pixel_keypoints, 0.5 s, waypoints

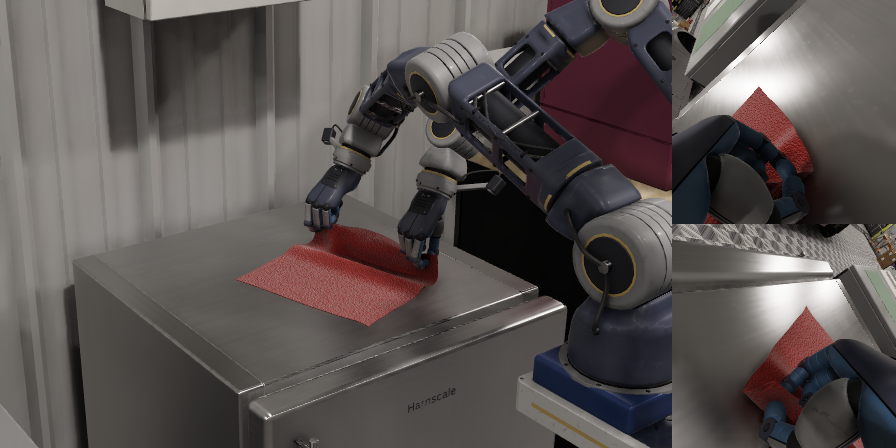R 137 68 1748, 2 91 41, -60 34 -72, 0, tips 14 30 91, 16 41 90, 6 38 53, -8 36 47. L -24 13 1868, -6 88 48, 63 -34 70, 0, tips 15 -31 91, 16 -42 91, 6 -38 53, -9 -36 47. Camera 745, 1 -93 -38

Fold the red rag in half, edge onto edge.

R578445485586543490577554488t503521486i504483486m500500500r500500500 L478401486482492490475499490t503479485i504518485m500500500r500500500
